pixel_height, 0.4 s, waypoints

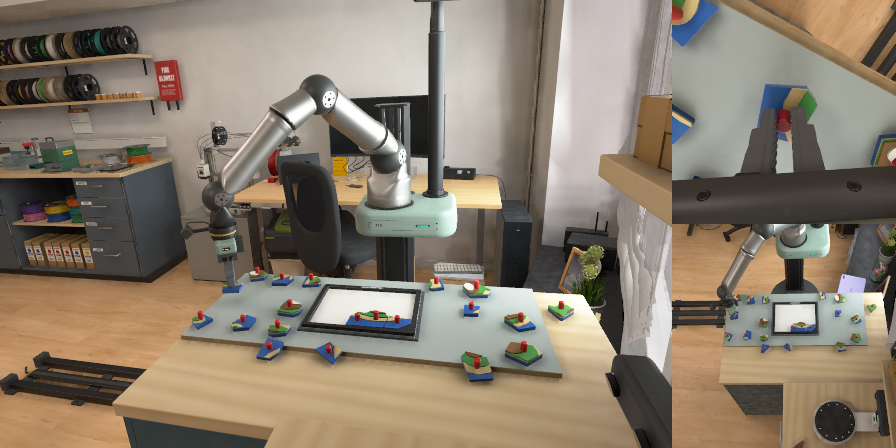R -301 470 1014, 0 100 0, -30 0 95, 10. Base. Camera 544, -2 31 95, 100 6 0

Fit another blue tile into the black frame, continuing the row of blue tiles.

R277284085501514499490 B500500500
